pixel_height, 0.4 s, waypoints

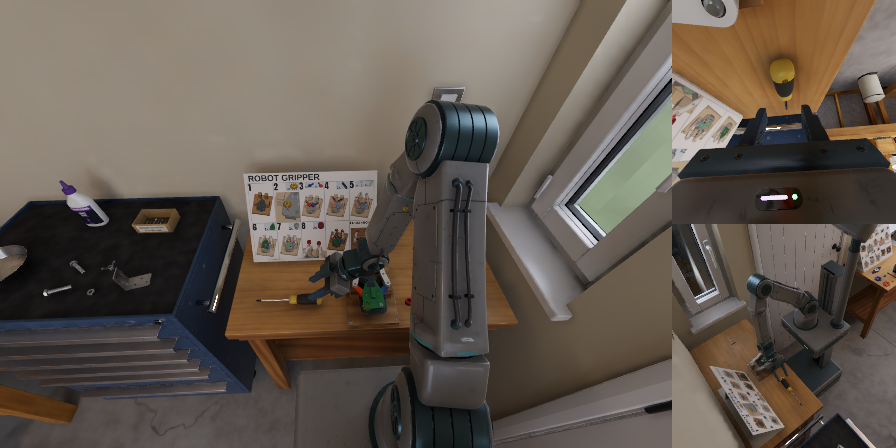R -65 692 397, -70 72 -1, 1 -1 -100, 46. Base. Camera 770, 0 73 68, 100 0 0

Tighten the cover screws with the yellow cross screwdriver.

R313289067500500500500 B500500500
